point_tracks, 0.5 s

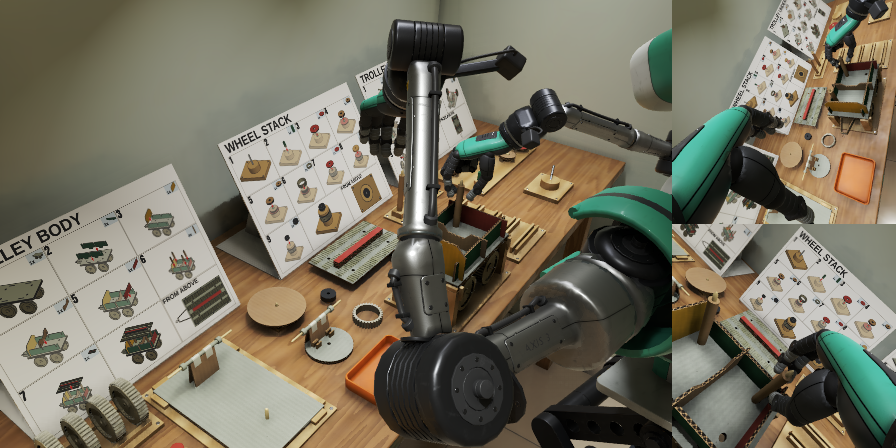R 248 -63 1249, -16 85 51, -94 -29 18, 20, tips 15 30 124, 24 67 125, 6 63 124, -10 42 58, -21 39 54. L 88 -72 830, -1 83 55, 13 55 -83, 96, tips 15 12 123, 21 -106 124, 4 -106 125, -13 -107 122, -28 -104 102. Base. Camera 812, 1 -83 -55
0: (478.0, 135.1, 1.188)
1: (471.3, 193.9, 1.245)
2: (451.4, 188.3, 1.253)
3: (0.015, 0.030, 0.124)
4: (0.024, 0.067, 0.125)
5: (0.006, 0.063, 0.124)
6: (-0.010, 0.042, 0.058)
7: (-0.021, 0.039, 0.054)
10: (409.0, 79.6, 0.764)
11: (412.7, 190.1, 0.782)
12: (393.2, 147.6, 0.878)
13: (0.015, 0.012, 0.123)
14: (0.021, -0.106, 0.124)
15: (0.004, -0.106, 0.125)
16: (-0.013, -0.107, 0.122)
17: (-0.028, -0.104, 0.102)
base: (0.000, 0.000, 0.000)

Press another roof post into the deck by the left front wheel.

0: (478.9, 127.8, 1.180)
1: (473.4, 187.7, 1.237)
2: (450.8, 181.4, 1.245)
3: (0.015, 0.027, 0.125)
5: (0.006, 0.066, 0.125)
6: (-0.010, 0.041, 0.063)
7: (-0.021, 0.039, 0.059)
10: (409.0, 79.7, 0.764)
11: (412.7, 190.2, 0.782)
12: (393.2, 147.7, 0.878)
